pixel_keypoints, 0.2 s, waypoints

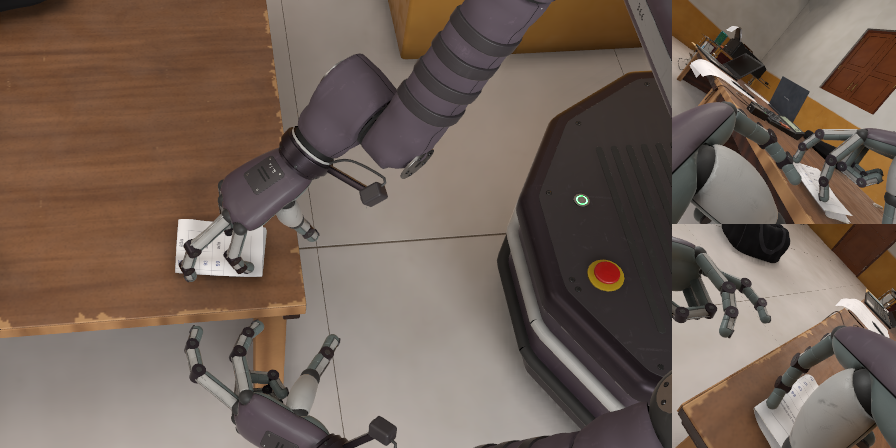R -98 40 1298, -16 60 79, -85 32 -42, 108, tips 16 -37 131, 21 53 141, 4 120 141, -8 24 71, -22 27 64. L -80 127 1240, -14 -76 64, 95 10 31, 109, tips 16 37 131, 21 -53 141, 4 -120 140, -8 -24 71, -21 -27 64. Camera 1400, 6 -58 -81

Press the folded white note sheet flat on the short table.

R429467508463532507370585507t500499500i500500500m500500500r500499501l500500500 L440800500485669501373658499t501500501i500499500m501500500r500500501l500500500
